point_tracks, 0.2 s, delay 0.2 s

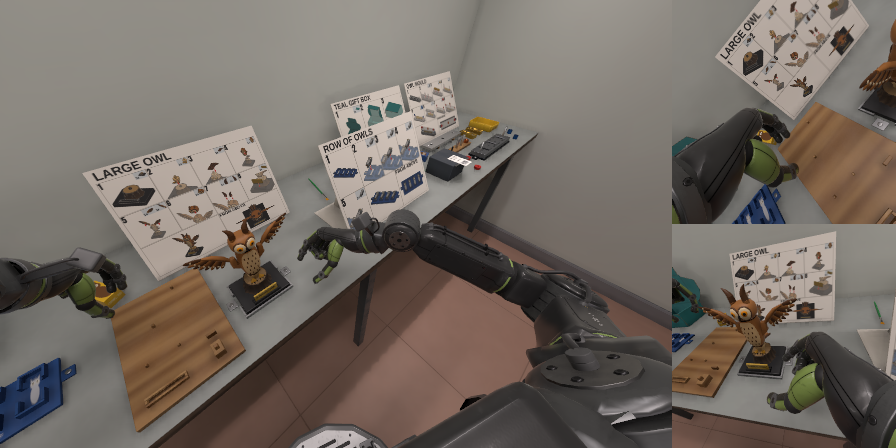R -60 96 550, -61 77 19, -56 -59 58, 37, tips 15 11 125, 15 82 126, 6 43 74, -10 40 66, -21 39 59. L -409 135 440, 0 73 68, 37 63 -68, 41, tips 15 -19 124, 24 -75 125, 6 -75 125, -10 -41 66, -22 -39 59. Base. Camera 551, 0 -74 -68
0: (341.1, 224.8, 0.528)
1: (314.8, 274.1, 0.534)
2: (302.4, 256.7, 0.567)
3: (0.015, 0.011, 0.125)
4: (0.015, 0.082, 0.126)
5: (0.006, 0.043, 0.074)
6: (-0.010, 0.040, 0.066)
7: (-0.021, 0.039, 0.059)
10: (59.0, 254.8, 0.359)
11: (105.8, 312.2, 0.419)
12: (114.5, 283.9, 0.461)
13: (0.015, -0.019, 0.124)
14: (0.024, -0.075, 0.125)
15: (0.006, -0.075, 0.125)
16: (-0.010, -0.041, 0.066)
17: (-0.022, -0.039, 0.059)
base: (0.000, 0.000, 0.000)

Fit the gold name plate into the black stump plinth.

done
